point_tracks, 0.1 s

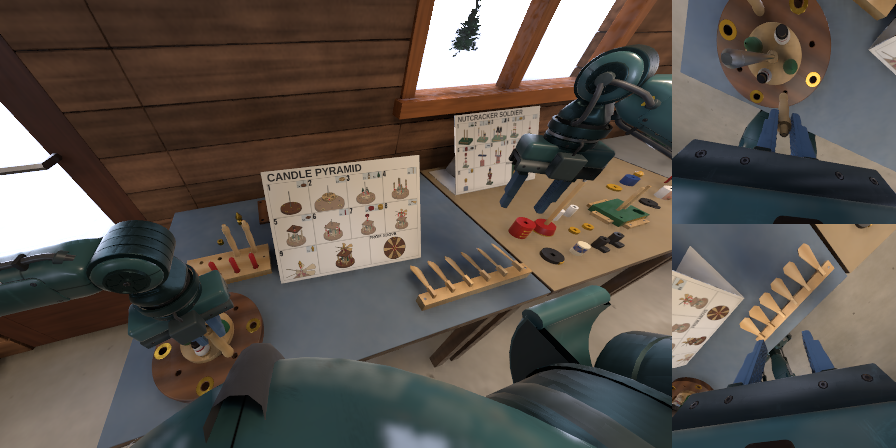R 363 -40 433, 0 73 68, 95 20 -22, 50. L -214 187 383, 0 73 69, 85 -36 39, 17. Base. Head -17 43. Camera 548, 0 -73 -69
0: (565.7, 141.3, 0.352)
1: (502.3, 198.9, 0.441)
2: (543.3, 205.4, 0.426)
10: (175.8, 297.3, 0.300)
11: (221.1, 326.6, 0.390)
12: (198.2, 338.4, 0.375)
base: (0.000, 0.000, 0.000)
head: (-0.299, 0.758)

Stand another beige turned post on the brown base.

0: (565.8, 141.3, 0.352)
1: (502.4, 198.9, 0.441)
2: (543.4, 205.4, 0.426)
10: (178.0, 297.5, 0.304)
11: (220.7, 327.4, 0.392)
12: (201.6, 337.3, 0.380)
head: (-0.302, 0.758)
